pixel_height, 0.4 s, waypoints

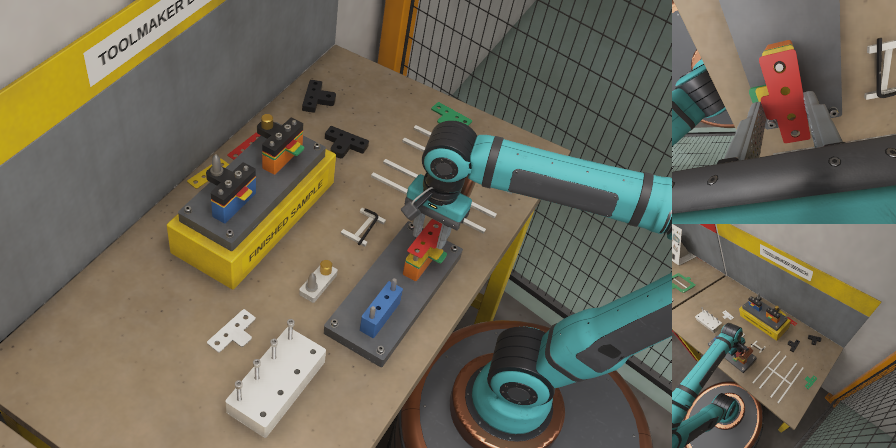R 257 1181 1002, -1 100 0, -84 0 54, 41. Camera 1292, 5 76 65, 100 -7 0

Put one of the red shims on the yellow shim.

R428237104500500500490
